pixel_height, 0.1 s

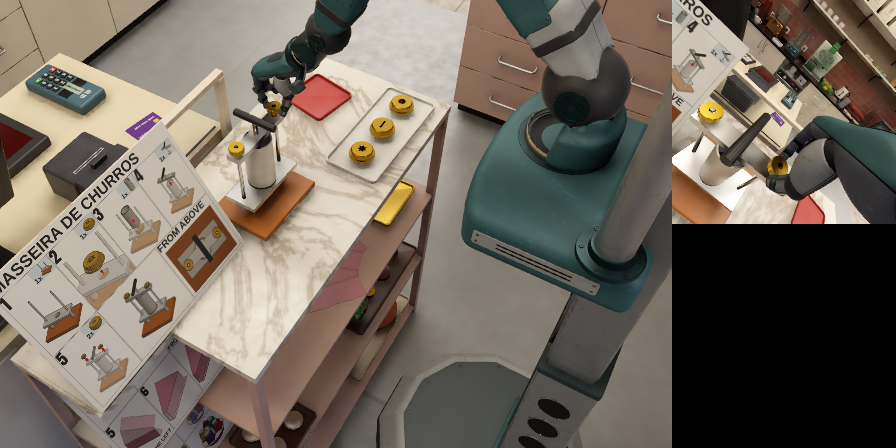R -119 914 1008, 0 100 0, -85 0 53, 12, tips 15 28 124, 15 66 126, 7 44 64. Base. Camera 1135, 0 78 62, 100 0 0

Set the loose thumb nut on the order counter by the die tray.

R273105223500500500488t501512497i502487497m500500499 B500500500
